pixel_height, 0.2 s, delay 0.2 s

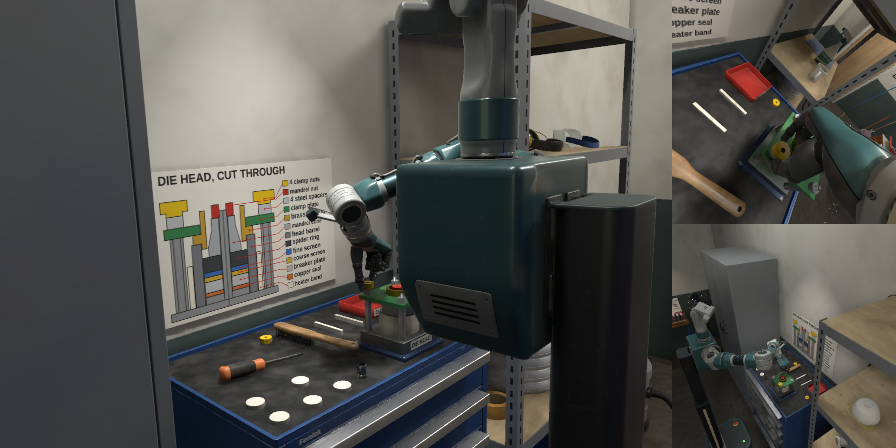R 59 341 1223, 0 100 0, 55 0 84, 19, tips 14 24 124, 15 71 125, 6 44 63, -10 43 56, -22 42 51. Base. Camera 496, -1 16 99, 100 4 0

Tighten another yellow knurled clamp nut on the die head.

R366282154500402501505t501496500i500502500m500499511r500498507l500498504 B500500500
